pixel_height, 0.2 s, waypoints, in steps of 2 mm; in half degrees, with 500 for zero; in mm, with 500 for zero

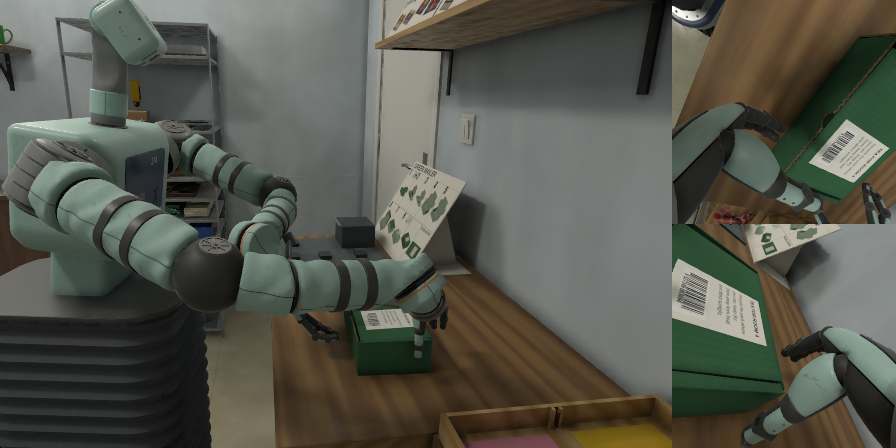R 174 413 735, 9 98 16, 51 -18 84, 81, tips 13 -11 103, 19 84 106, 4 90 105. L 12 384 770, 97 22 -4, 22 -98 -1, 76, tips 13 4 105, 18 -85 105, 3 -83 106. Camera 1276, 0 27 96, 100 -2 0

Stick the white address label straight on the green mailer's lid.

R429330441502498500500t500500500i499505498m500500500 L331301454500501502505t500511496i500491497m500488497
